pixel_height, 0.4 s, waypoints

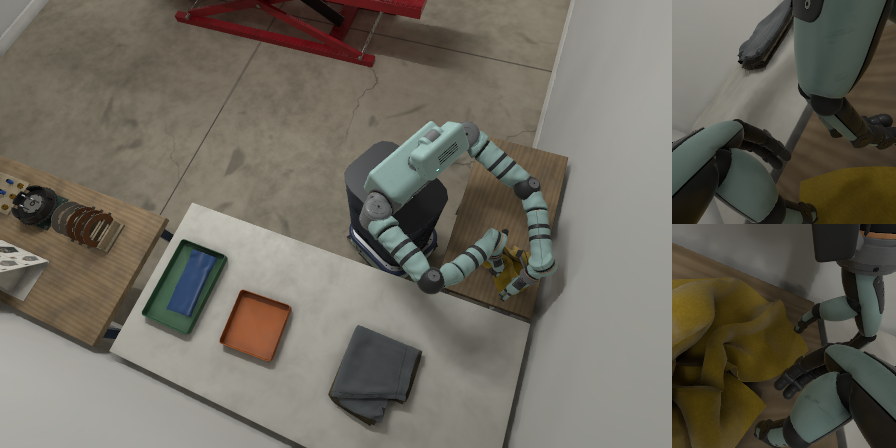R 463 1524 388, -12 97 23, 45 26 -85, 34, tips 12 16 105, 17 62 106, 3 62 106. L 513 1533 287, 0 100 0, 71 0 70, 47, tips 13 -9 104, 18 -69 105, 4 -70 105. Base. Camera 1580, -9 93 36, 99 10 0

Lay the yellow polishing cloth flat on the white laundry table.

R486266018497504498501t500500500i500500500m500500500 L504292011500500500499t500499500i500501500m500500500 B500500500
